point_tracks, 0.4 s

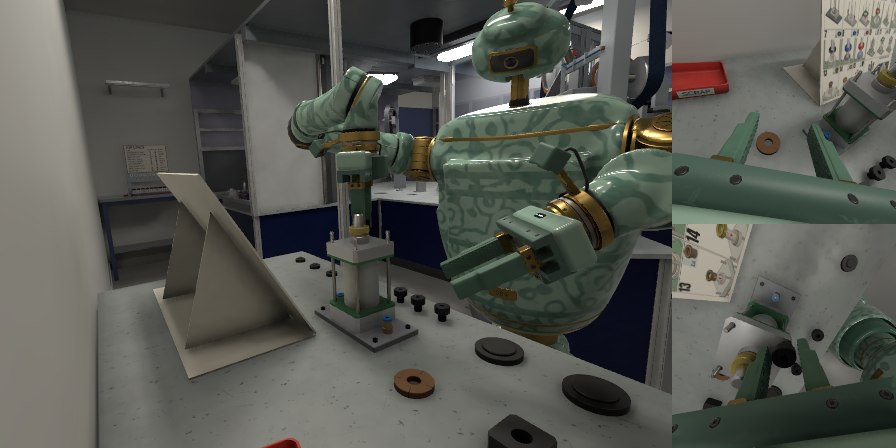R 45 -1 614, 5 98 17, 33 -18 93, 31. L 141 60 410, -87 45 19, 12 -18 98, 57. Base. Camera 1125, -5 -98 -18
0: (358.7, 151.4, 0.594)
1: (357.3, 224.8, 0.591)
2: (365.1, 219.7, 0.638)
10: (560.3, 228.4, 0.388)
11: (450.6, 265.3, 0.448)
12: (465.3, 287.1, 0.373)
base: (0.000, 0.000, 0.000)

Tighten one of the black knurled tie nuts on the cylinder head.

0: (359.2, 151.2, 0.593)
1: (371.7, 223.6, 0.594)
2: (351.9, 220.5, 0.634)
10: (560.4, 228.3, 0.388)
11: (450.6, 265.2, 0.448)
12: (465.3, 287.0, 0.373)
